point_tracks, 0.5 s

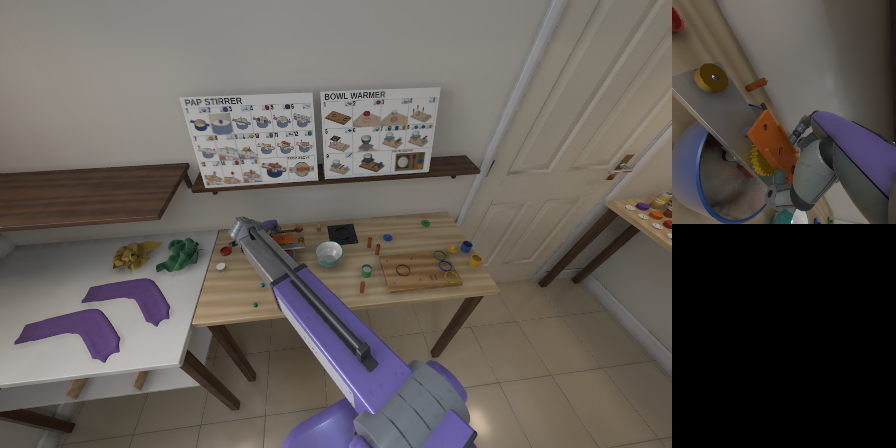R -246 68 1057, 44 61 66, -11 -69 71, 17, tips 16 22 105, 17 76 105, 7 32 70, -8 29 64, -17 31 56. Base. Camera 892, 0 -73 -69
0: (256.4, 221.7, 0.978)
1: (274.8, 243.0, 1.044)
2: (275.3, 236.3, 1.070)
3: (0.016, 0.022, 0.105)
4: (0.017, 0.076, 0.105)
5: (0.007, 0.032, 0.070)
6: (-0.008, 0.029, 0.064)
7: (-0.017, 0.031, 0.056)
base: (0.000, 0.000, 0.000)

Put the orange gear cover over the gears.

0: (256.6, 223.3, 0.982)
1: (275.3, 242.9, 1.053)
2: (275.6, 238.9, 1.069)
3: (0.018, 0.033, 0.102)
4: (0.018, 0.066, 0.102)
6: (-0.008, 0.029, 0.063)
7: (-0.016, 0.031, 0.057)
